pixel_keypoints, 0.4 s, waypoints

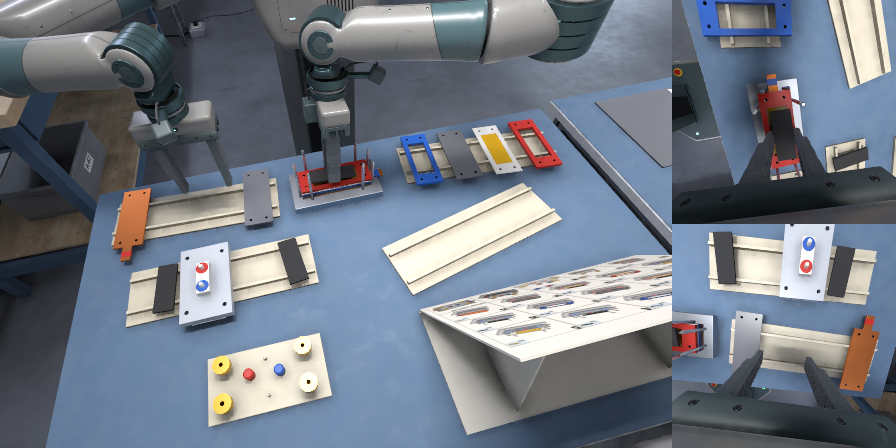R -259 -84 703, 5 56 82, -98 17 -6, 76. L -9 -112 731, 3 68 73, 21 71 -67, 35. Base. Camera 603, -5 -57 -82

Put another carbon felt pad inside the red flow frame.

R345367500 L493339501498428504493407498 B500500500
